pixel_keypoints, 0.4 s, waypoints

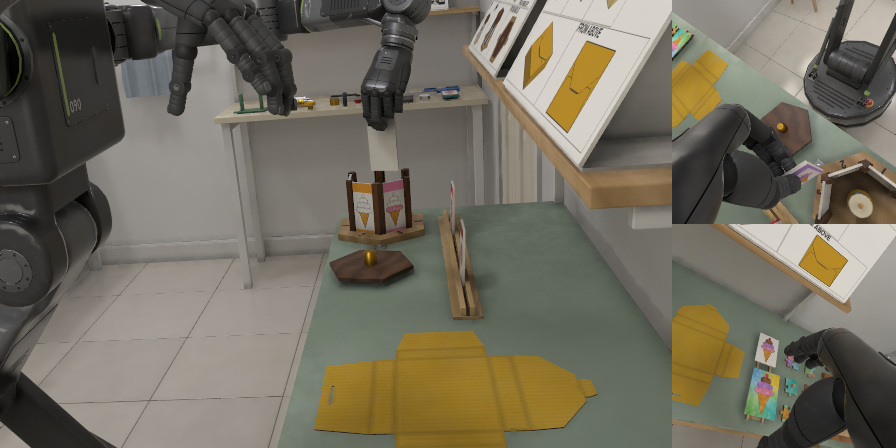R -102 -117 697, 9 95 31, 94 2 -34, 96, tips 15 -12 123, 21 106 124, 4 106 125, -13 107 122, -28 104 102. L 77 -181 1323, 5 82 57, 43 -53 73, 0, tips 15 -35 126, 20 -48 121, 5 -48 118, -9 -38 59, -21 -38 54. Camera 1259, -9 -95 -31

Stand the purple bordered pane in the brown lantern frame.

R375130500 L533255529547341524539348529t502484495i500506497m500504497r500500500l500500501
